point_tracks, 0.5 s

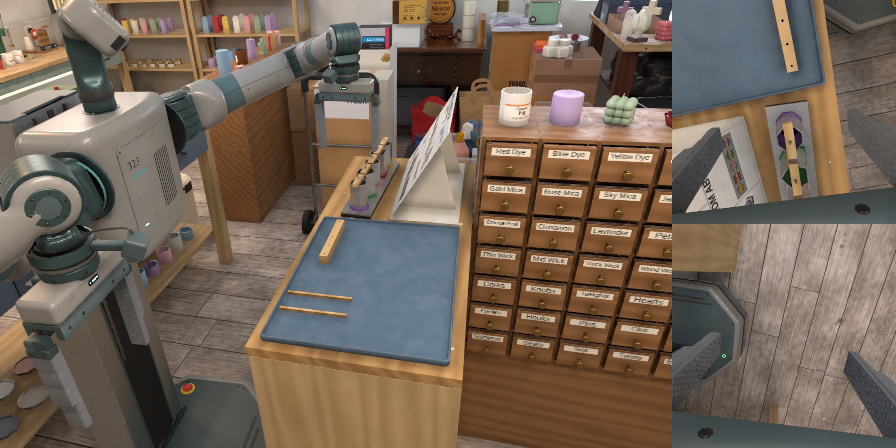R -290 193 651, 5 86 50, -18 50 -85, 128. L 33 -206 1302, 6 87 50, -95 -11 30, 128. Camera 715, -6 -86 -50
0: (82.1, 299.1, 0.591)
1: (139.6, 332.9, 0.714)
2: (75.1, 419.8, 0.589)
10: (345.8, 97.3, 1.243)
11: (321.1, 141.5, 1.324)
12: (375.8, 145.0, 1.280)

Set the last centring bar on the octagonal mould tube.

done
